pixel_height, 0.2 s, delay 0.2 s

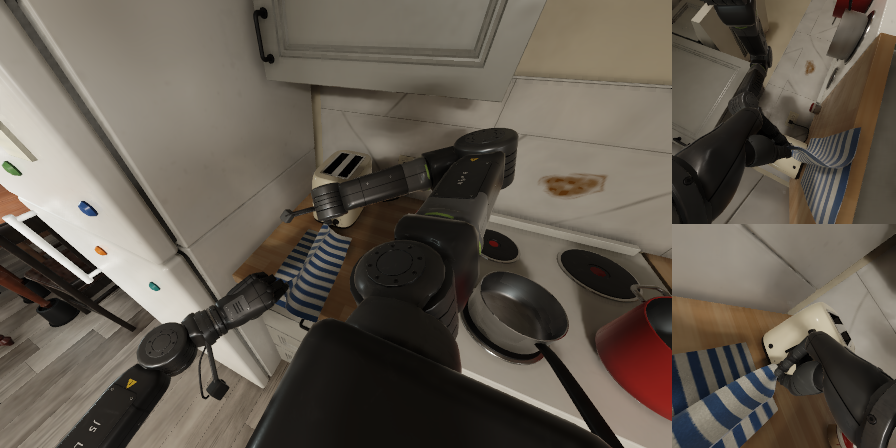R -27 461 529, 14 97 21, -25 -17 95, 0, tips 9 44 123, 20 48 125, 7 45 63, -10 43 56, -22 42 51. L -127 464 290, 34 57 75, -77 63 -14, 0, tips 13 -44 125, 16 -54 126, 6 -45 63, -10 -43 56, -22 -42 51. Camera 563, 0 67 74, 100 0 0

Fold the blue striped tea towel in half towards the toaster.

R317222077508521483500t507513495i499487494m500500500r500500500l500500500 L271288076487482480500t504482493i503517493m500501500r500500500l501501500
